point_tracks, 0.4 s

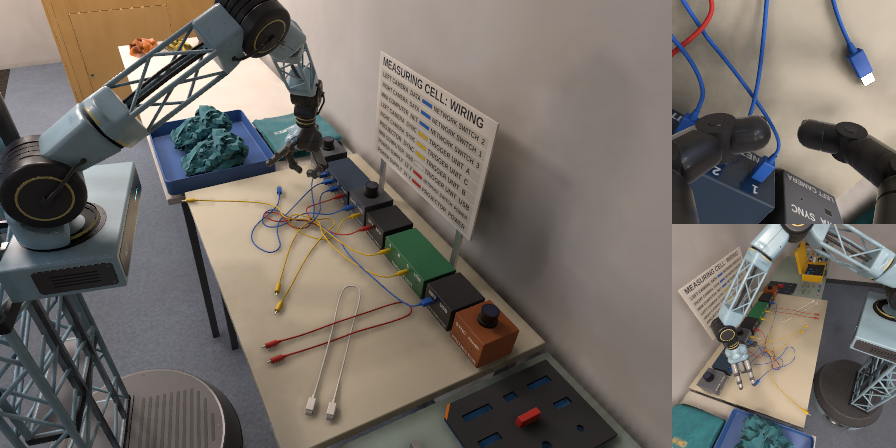R -103 -165 1546, -6 79 60, -85 -36 38, 19, tips 0 -22 158, 30 123 159, 0 20 160, -30 125 157. Base. Camera 909, 1 -79 -62
0: (304.4, 139.6, 1.474)
1: (308.5, 174.5, 1.539)
2: (298.6, 170.7, 1.554)
3: (0.000, -0.022, 0.158)
4: (0.030, 0.123, 0.159)
5: (0.000, 0.020, 0.160)
6: (-0.030, 0.125, 0.157)
base: (0.000, 0.000, 0.000)

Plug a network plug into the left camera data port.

0: (278.8, 142.9, 1.474)
1: (288.9, 175.6, 1.548)
2: (273.0, 175.6, 1.547)
3: (0.000, -0.029, 0.158)
4: (0.030, 0.125, 0.157)
5: (0.000, 0.027, 0.160)
6: (-0.030, 0.126, 0.155)
